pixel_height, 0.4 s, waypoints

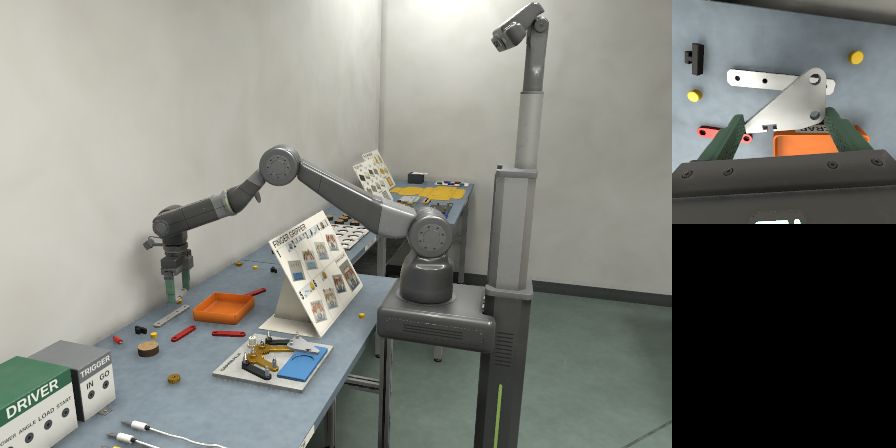R -465 563 1420, 0 100 1, 13 0 99, 90. Base. Camera 644, 0 24 97, 100 0 0

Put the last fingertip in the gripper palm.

R187309081500454500490 B500500500
